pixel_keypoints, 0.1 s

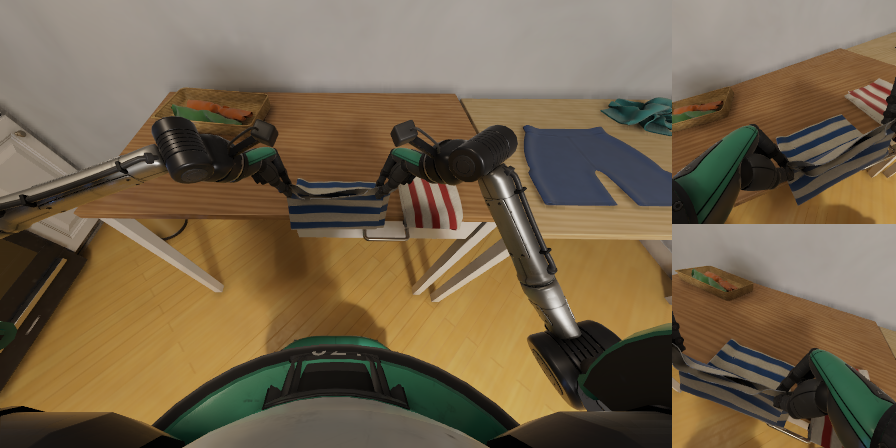R 95 -76 490, -41 53 74, 0 -81 58, 0, tips 14 37 126, 17 52 126, 7 45 63, -10 43 56, -22 42 51. L -105 -75 487, 38 54 75, 0 81 -58, 0, tips 14 -41 126, 16 -54 126, 6 -45 63, -10 -43 56, -22 -42 51. Base. Head 0 52. Camera 1317, 0 -54 -84

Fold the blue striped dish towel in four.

R575372545541443528540434529t504524492i504480492m500500500r500500500l501499500 L419369543453442526454434528t502477492i504522491m500501501l500500500 B500500500 E500500
